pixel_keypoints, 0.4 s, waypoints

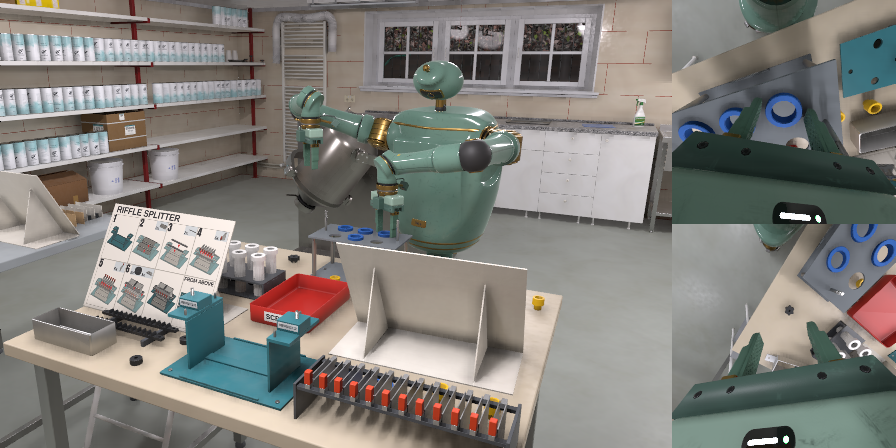R -84 -200 1906, 0 96 27, 39 25 -89, 62. L 158 22 1795, 0 96 27, 54 23 -81, 60. Base. Camera 663, 1 -96 -27

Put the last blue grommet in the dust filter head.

R474355500 L556394470563457470546448471
